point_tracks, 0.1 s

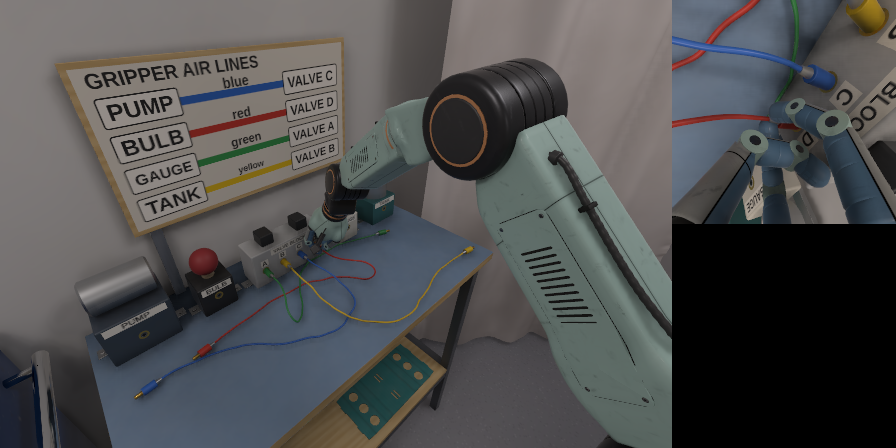R -44 59 839, -27 57 78, -60 -73 33, 22, tips 0 28 100, 8 -11 141, -9 -11 142. Base. Camera 564, -3 -83 -55
0: (329.8, 218.8, 0.746)
1: (322.9, 251.4, 0.832)
2: (313.7, 239.4, 0.846)
3: (0.000, 0.028, 0.100)
4: (0.008, -0.011, 0.141)
5: (-0.009, -0.011, 0.142)
base: (0.000, 0.000, 0.000)

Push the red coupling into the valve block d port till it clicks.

0: (332.6, 220.9, 0.740)
1: (323.7, 251.3, 0.829)
2: (317.3, 242.9, 0.839)
3: (0.000, 0.028, 0.101)
4: (-0.004, -0.001, 0.139)
5: (0.005, -0.001, 0.139)
